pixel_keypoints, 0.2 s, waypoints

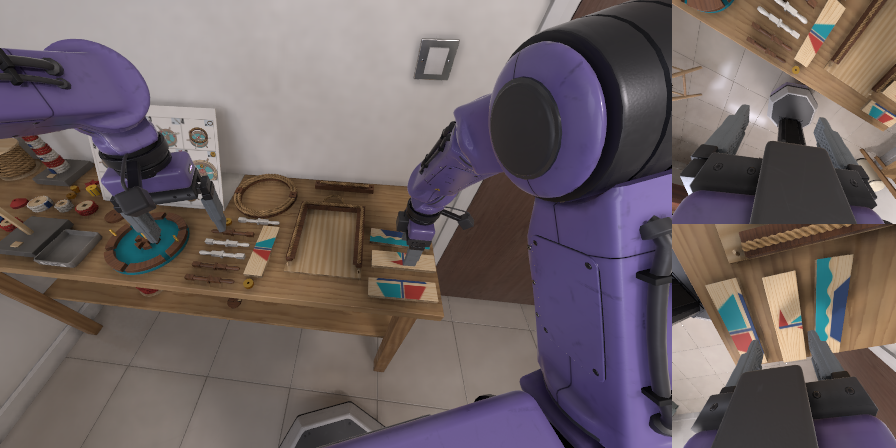R 182 61 634, 0 66 75, 12 -75 66, 66. L -244 4 418, 0 66 75, 98 -17 15, 94. Base. Camera 593, 0 -66 -75

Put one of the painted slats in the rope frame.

R584486505573555509570516501 L311412500 B500500500
